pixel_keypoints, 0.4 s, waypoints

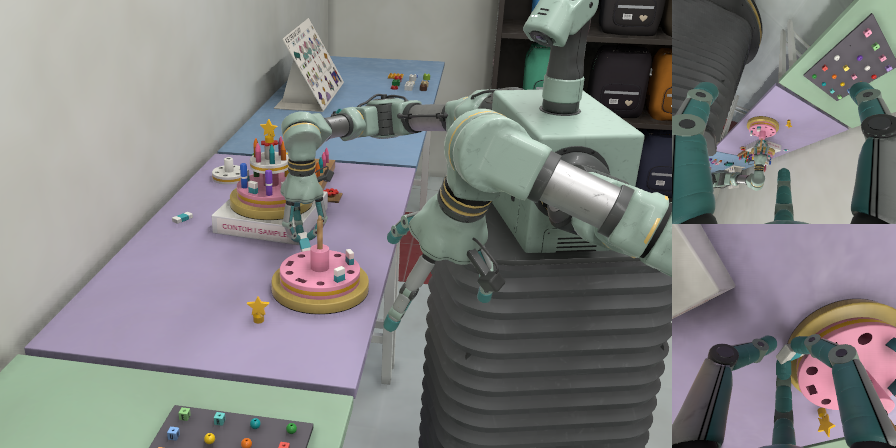R -76 21 1723, -1 91 42, 34 40 -85, 18, tips 0 -18 147, 14 9 146, -15 8 147. L 115 76 987, -20 66 73, -55 54 -64, 142, tips 0 82 147, 71 -41 147, -71 -41 147. Base. Camera 831, 1 -90 -43

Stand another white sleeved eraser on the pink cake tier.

R469437484467509481471516488i491500497m511500496 L615496500 B500500500
